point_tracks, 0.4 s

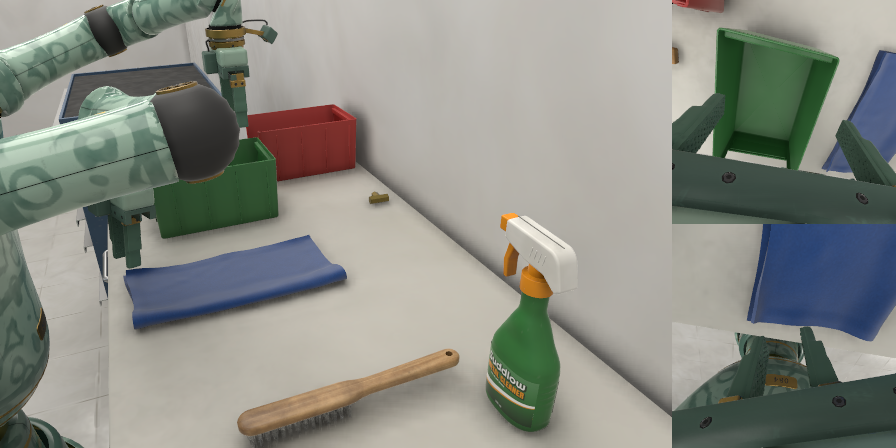R -324 47 814, -8 92 38, 72 31 -61, 32. L -190 -210 994, 3 89 46, 36 42 -83, 110. Camera 1351, -3 -89 -46
0: (119.3, 179.4, 0.768)
1: (117.5, 247.8, 0.830)
2: (133.8, 259.6, 0.798)
10: (226.3, 45.1, 0.939)
11: (241.5, 120.3, 0.939)
12: (227.4, 103.6, 1.048)

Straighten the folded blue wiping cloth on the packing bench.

0: (114.3, 180.3, 0.760)
1: (111.5, 251.1, 0.818)
2: (139.6, 259.2, 0.794)
10: (226.2, 45.1, 0.939)
11: (241.4, 120.3, 0.939)
12: (227.3, 103.6, 1.048)
